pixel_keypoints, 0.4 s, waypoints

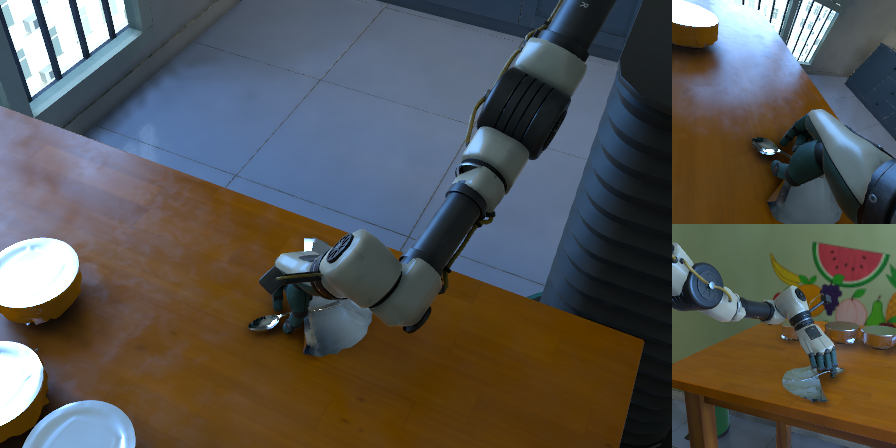R -74 128 1052, -25 75 62, -39 -66 64, 15, tips 15 26 124, 15 68 126, 6 43 74, -10 40 66, -21 39 60. Camera 858, 2 -70 -71

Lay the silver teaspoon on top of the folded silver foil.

R466542500450643502444622497t500505500i501493500m500500500r500500500l500500500
